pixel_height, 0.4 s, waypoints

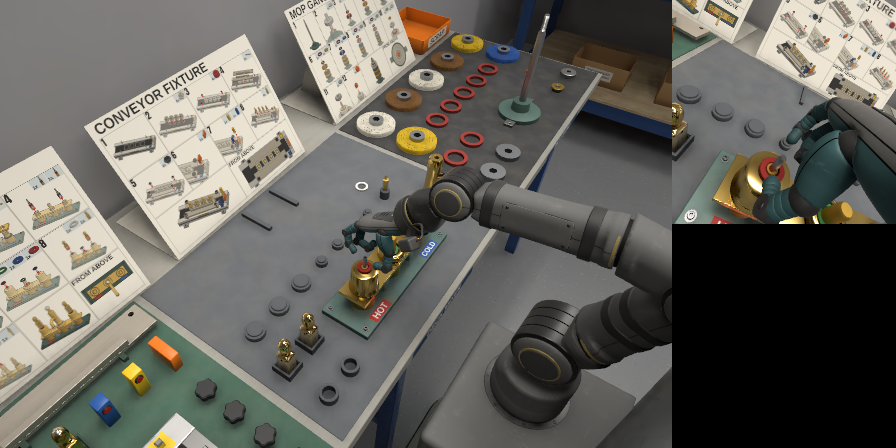R 42 656 544, -21 96 -21, -73 0 69, 24, tips 13 14 90, 13 64 91, 5 36 62. Base. Camera 779, 0 72 69, 100 1 0

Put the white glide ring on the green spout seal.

R362221137506507494501t500499500i499501500m500500500 B500500500
